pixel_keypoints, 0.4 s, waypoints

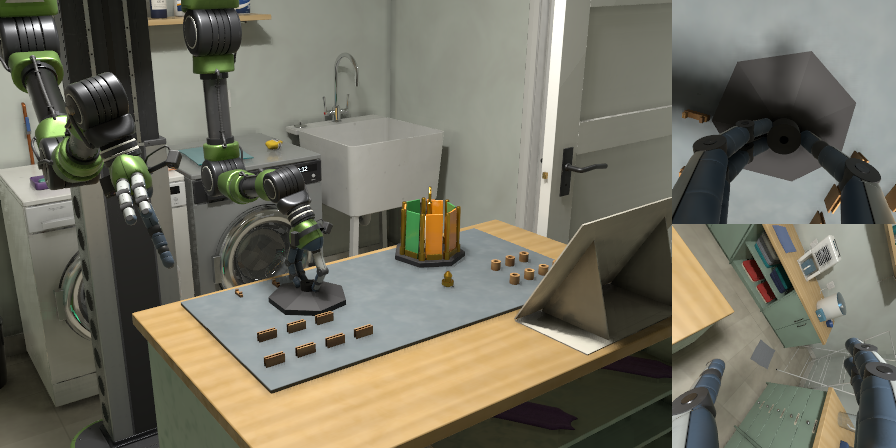R -271 19 1069, 41 78 -47, -8 -48 -87, 126, tips 0 -75 146, 12 74 147, -12 74 147. L -65 135 1677, 2 94 33, 71 22 -67, 29, tips 0 25 146, 12 -21 147, -12 -22 147. Base. Camera 1573, -2 -95 -32

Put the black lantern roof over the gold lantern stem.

R295427500331550500302481500i500500500m500500500 L469510499476584502467579495t500480493i500513496m500515495 B500500500
